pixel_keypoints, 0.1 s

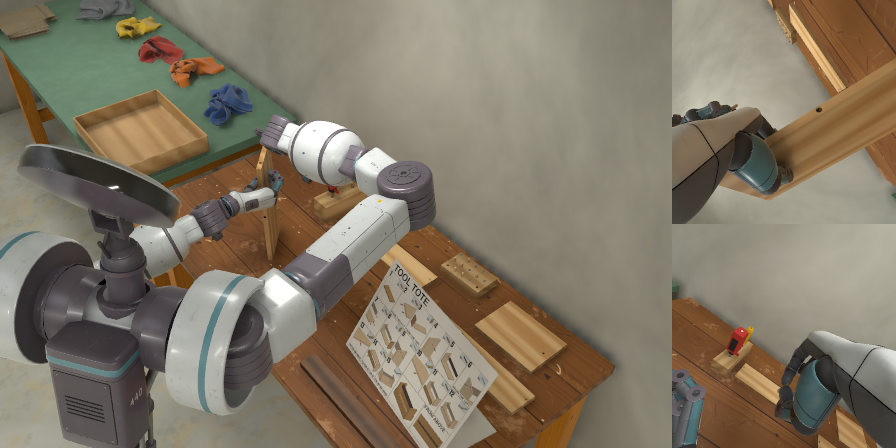R -50 -130 1909, 8 72 69, 74 -51 44, 0, tips 24 45 132, 28 68 135, 9 55 79. L -210 -136 2019, 9 -64 76, -100 -4 9, 8, tips 21 -44 153, 30 -72 154, 6 -73 153. Base. Camera 1500, -1 -75 -66

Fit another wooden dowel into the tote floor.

R459362496462416496466410497t501503498i500496498m500499501 L422467500426430500432431501t508455477i499535481m501515493 B500500500
